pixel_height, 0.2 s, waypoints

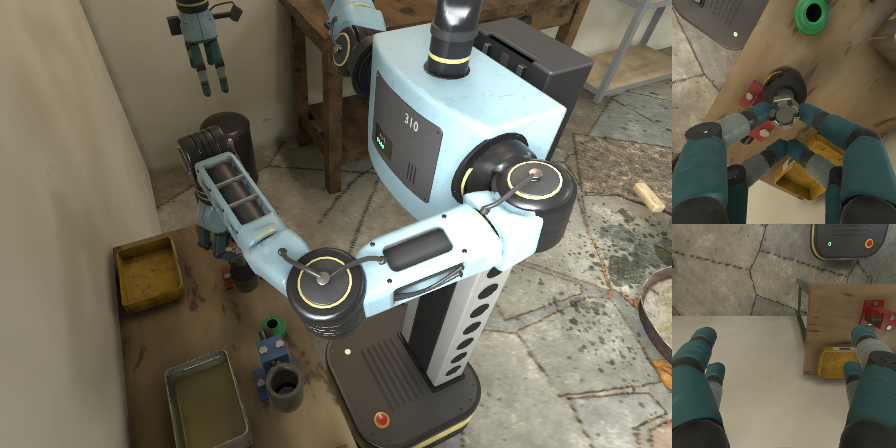R -271 444 866, 0 100 0, 41 0 -91, 112, tips 19 -66 131, 19 66 131, -19 66 131, -19 -66 131. L -198 621 533, 0 100 0, -51 0 -86, 19, tips 18 18 130, 19 -17 130, -19 -2 128, -19 9 129. Base. Camera 778, 0 72 69, 100 0 0

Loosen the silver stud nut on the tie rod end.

R208073334500500500500 L229247158499465500485t500488495i500521491m500515491r500484492 B500500500
